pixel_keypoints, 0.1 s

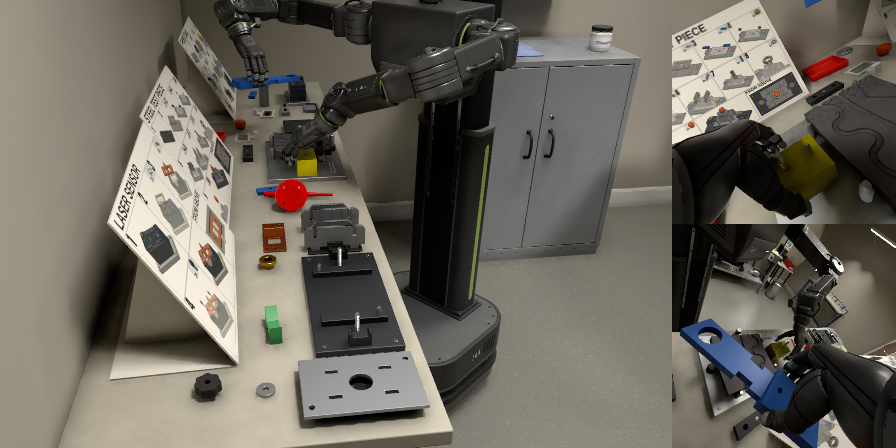R -217 -397 1706, 0 88 47, 61 37 -70, 44, tips 12 10 104, 18 67 105, 3 67 105, -11 67 102, -23 62 92. L -80 -171 1600, -2 72 69, 100 -5 8, 65, tips 13 0 104, 17 -78 105, 3 -79 105, -10 -78 102, -23 -79 90. Base. Camera 644, 0 -88 -47

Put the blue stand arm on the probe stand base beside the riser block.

R419217498417281495427286501t502534490i499481496m500490497r501496500l499500500 L467339498485397498449399498t500501500i500499500m500500500r500500500l500500500 B500500500
